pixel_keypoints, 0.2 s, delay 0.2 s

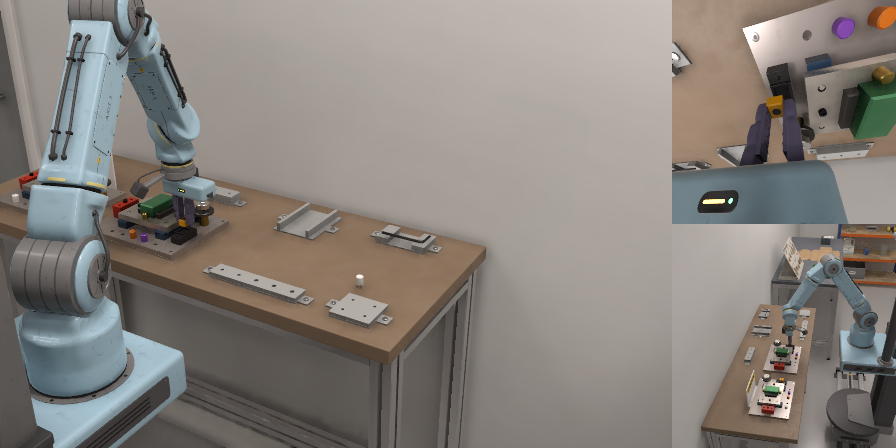R -310 -16 1595, 0 90 43, -85 -22 47, 14. Base. Camera 743, 0 -90 -43

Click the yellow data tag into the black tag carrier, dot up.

R339410504348494506341490502
